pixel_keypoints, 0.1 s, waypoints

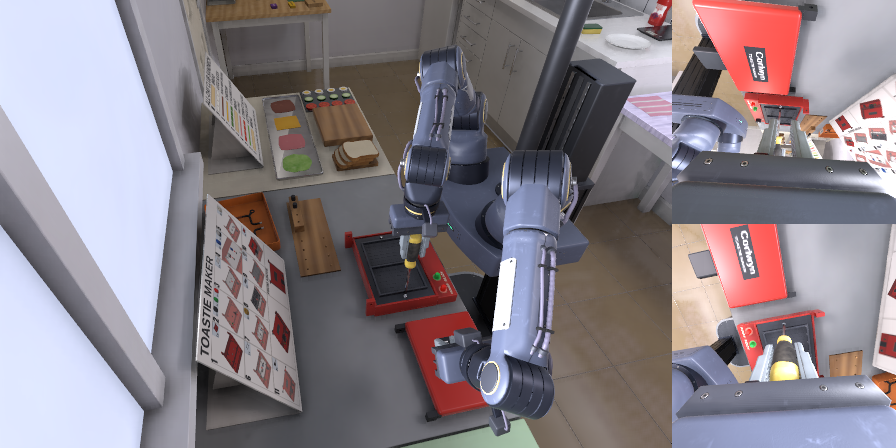R 167 59 910, 1 74 68, -99 8 -8, 29. L 203 219 762, -13 4 99, -98 14 -14, 18. Base. Camera 1691, -1 -73 -69

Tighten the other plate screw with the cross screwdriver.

R582478499579537502572543496 L640704500 B500500500
